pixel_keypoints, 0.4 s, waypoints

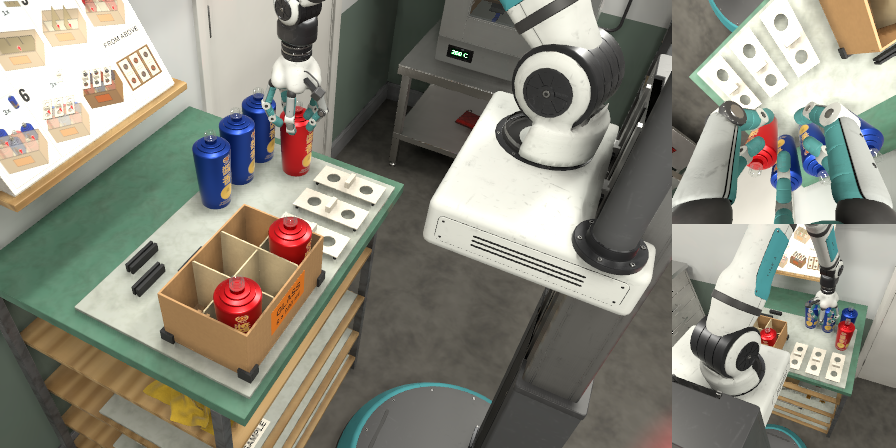R -85 -220 1271, -6 72 69, -89 -35 29, 51, tips 0 -34 147, 31 -10 146, 20 27 146, -20 27 146, -32 -10 147. Base. Camera 967, 6 -72 -69

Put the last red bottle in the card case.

R462226575476307570446292570t500500500i500500500m500501500r500500500l500500500 B500500500
